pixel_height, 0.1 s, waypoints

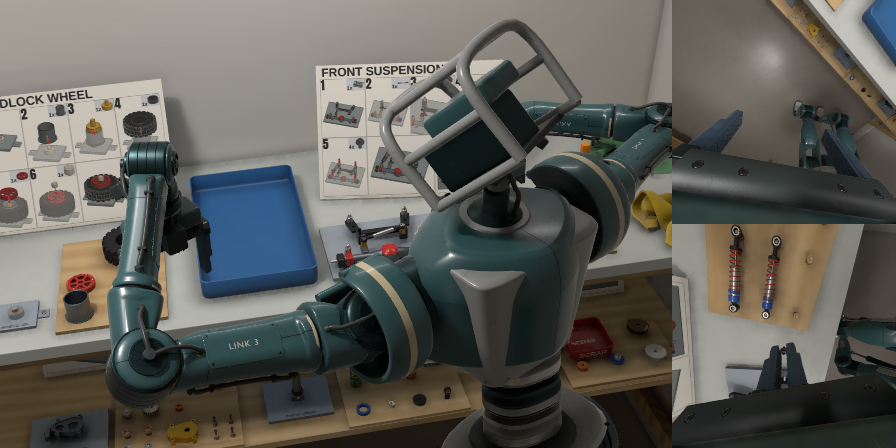R 290 1105 1610, 1 100 -1, 46 -1 -89, 9. L -283 905 1139, 0 100 0, 79 0 62, 110. Base. Camera 1213, -2 58 81, 100 3 0

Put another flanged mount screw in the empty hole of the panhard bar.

R455202108501499501491 L171278308 B500500500
